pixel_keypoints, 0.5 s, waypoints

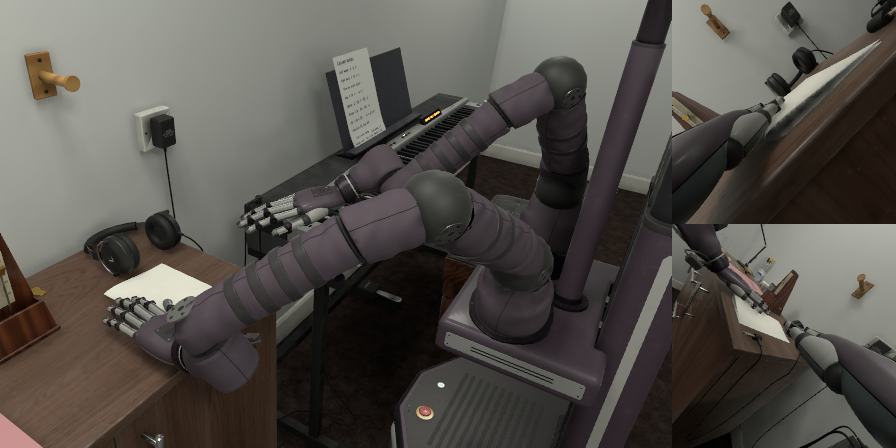R -85 49 1141, -41 81 42, -87 -21 -45, 32, tips 61 118 83, 27 159 110, 4 171 116, -18 161 111, -41 133 100. L -309 241 943, -44 62 64, 60 74 -30, 31, tips 61 -119 83, 27 -159 110, 4 -170 116, -18 -161 111, -41 -136 96. Camera 1409, 5 -87 -49

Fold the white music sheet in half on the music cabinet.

R482463501469537499450531501t500500500i500499500m500500500r500500500l499502497 L341666507331732508317700507t500501501i500501501r500500500l500500501
